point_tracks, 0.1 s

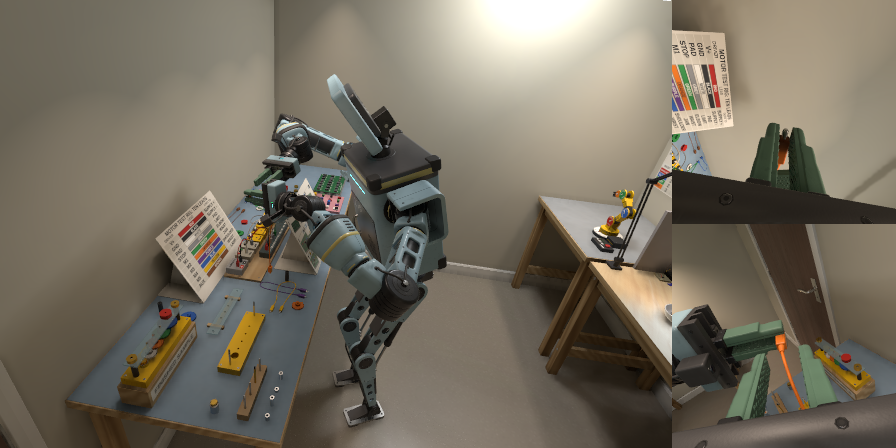R -221 -125 1125, -50 60 -62, -85 -19 49, 30. L -250 -81 1074, -85 -20 48, -3 -90 -43, 11. Base. Camera 995, 8 -87 -49
0: (284.9, 161.9, 1.200)
1: (268.1, 182.8, 1.113)
2: (255.7, 180.6, 1.138)
10: (281.1, 201.9, 1.016)
11: (247.8, 189.8, 1.067)
12: (249.2, 199.9, 1.080)
base: (0.000, 0.000, 0.000)

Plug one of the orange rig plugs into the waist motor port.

0: (284.4, 162.2, 1.198)
1: (267.5, 183.3, 1.111)
2: (255.1, 181.0, 1.136)
10: (281.1, 201.8, 1.016)
11: (248.1, 191.6, 1.069)
12: (249.0, 198.1, 1.078)
